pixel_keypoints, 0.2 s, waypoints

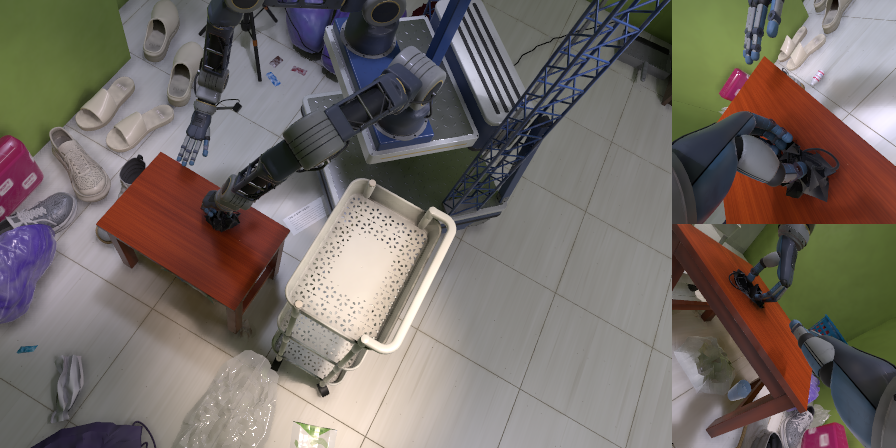R -405 -221 1649, -23 62 75, -24 71 -66, 25, tips 46 87 62, 22 121 81, 3 129 86, -15 122 82. L -325 -37 1581, 3 49 87, 89 38 -25, 31, tips 12 -17 104, 18 -61 106, 4 -61 106, -11 -61 102. Camera 1842, 16 -40 -90

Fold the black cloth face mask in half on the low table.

R366342500366382498362394502t500500500i500500500m500500500r500500499 L377445500391483501380475499t500495500i500506500m500506500r500505500
